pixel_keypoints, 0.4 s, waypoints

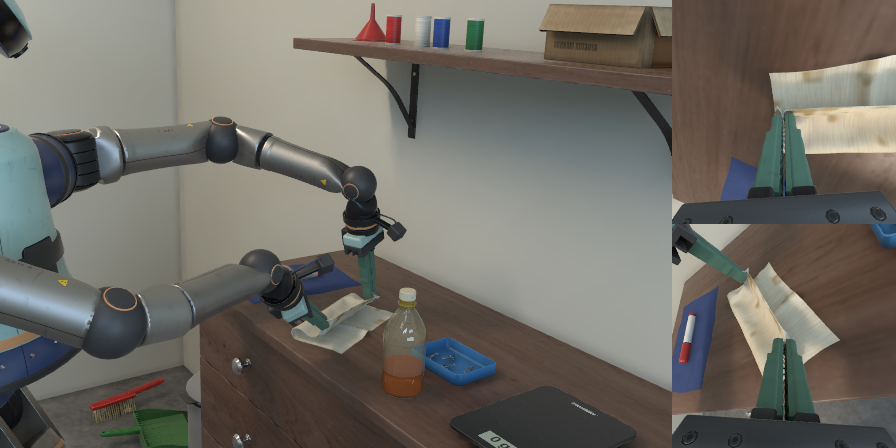R -26 171 1351, 39 43 81, 29 78 -56, 2. L 65 129 1500, 11 88 46, -57 44 -70, 2. Camera 581, 3 -96 -28

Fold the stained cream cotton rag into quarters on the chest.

R471625489499652489500666492 L541529496542613495547608493
